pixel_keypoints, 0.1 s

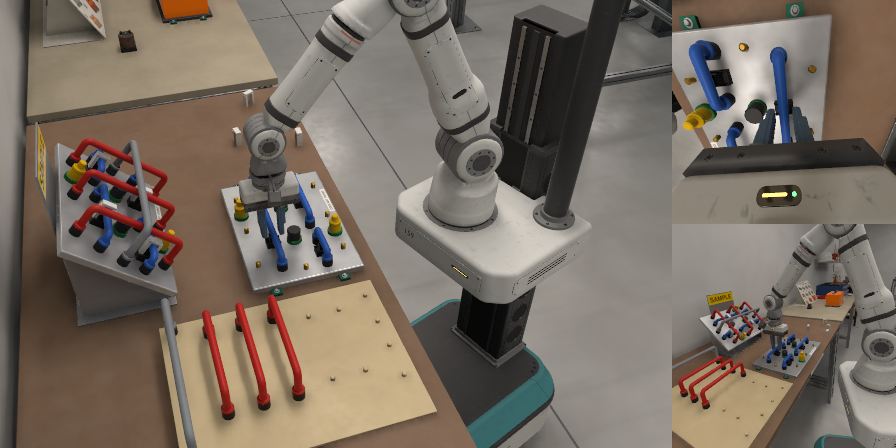R -130 11 1426, 0 77 64, -95 20 -23, 24. Base. Camera 978, 0 -77 -64

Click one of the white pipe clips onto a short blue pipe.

R432434498446501498425508498 B500500500
